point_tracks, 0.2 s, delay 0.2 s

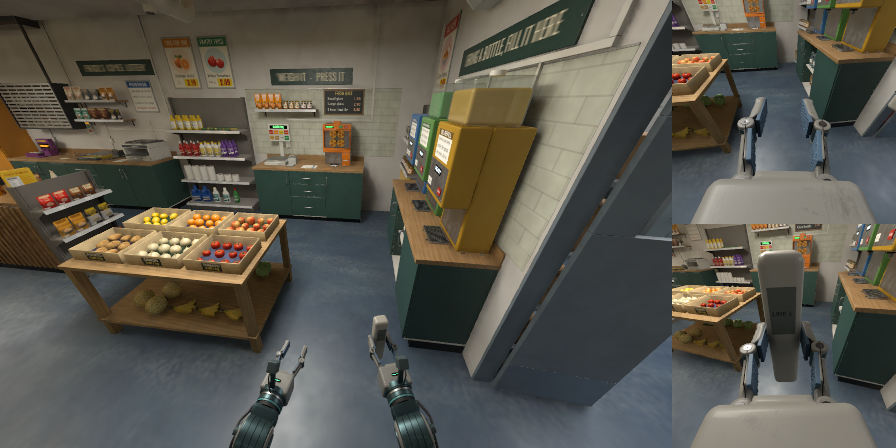R 128 344 663, -17 -47 87, 99 -8 15, 39. L -123 375 670, 24 -37 90, 97 17 -19, 44. Base. Head 0 29. Camera 862, 0 -88 -48
0: (394.6, 383.5, 0.559)
1: (368.7, 340.9, 0.659)
2: (387.9, 337.7, 0.667)
10: (274.8, 390.1, 0.563)
11: (304.0, 351.2, 0.665)
12: (284.2, 345.4, 0.676)
base: (0.000, 0.000, 0.000)
head: (-0.001, 0.497)

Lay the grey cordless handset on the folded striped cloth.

0: (394.6, 383.6, 0.559)
1: (370.3, 340.6, 0.659)
2: (386.3, 338.0, 0.666)
10: (274.7, 390.2, 0.563)
11: (304.0, 351.3, 0.664)
12: (284.1, 345.5, 0.676)
base: (0.108, 0.000, 0.009)
